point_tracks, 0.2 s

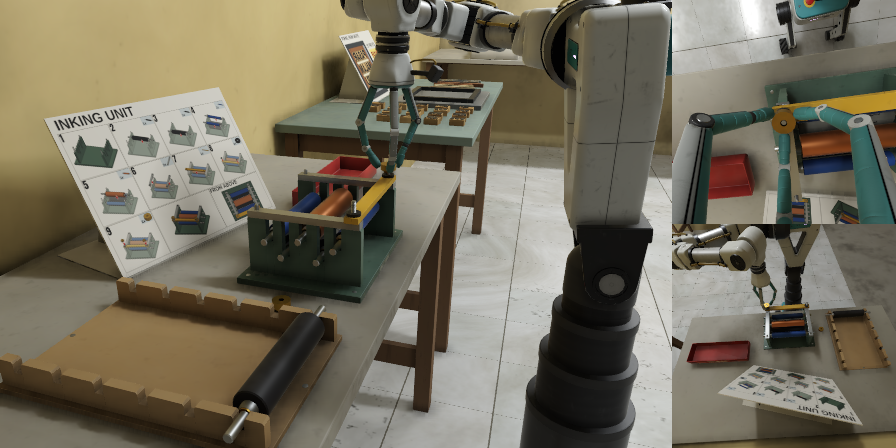R 100 -115 1096, 0 93 37, -84 20 -50, 28, tips 0 -20 199, 17 10 200, -19 12 200. Camera 457, 0 -93 -37
0: (389.8, 98.4, 1.052)
1: (397.8, 160.4, 1.108)
2: (377.5, 164.2, 1.084)
3: (0.000, -0.020, 0.199)
4: (0.017, 0.010, 0.200)
5: (-0.019, 0.012, 0.200)

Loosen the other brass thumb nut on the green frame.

0: (389.5, 98.4, 1.052)
1: (400.3, 159.9, 1.112)
2: (374.4, 164.9, 1.081)
3: (0.000, -0.029, 0.199)
4: (0.025, 0.015, 0.200)
5: (-0.023, 0.014, 0.200)
